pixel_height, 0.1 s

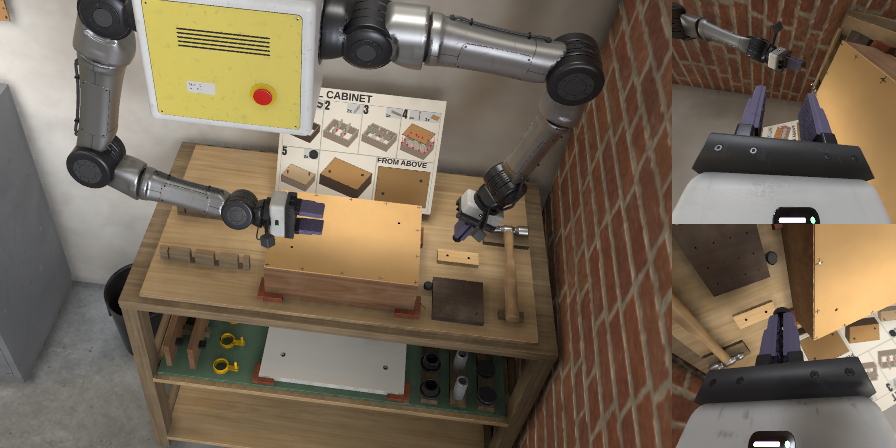R 358 1218 1146, -38 92 4, -92 -38 11, 4. L 22 1147 1098, 99 0 -12, 0 100 0, 42. Base. Camera 1416, 4 73 69, 100 -5 0

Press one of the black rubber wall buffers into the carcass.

R457227207501500506496 L317218270500500500498 B500500500
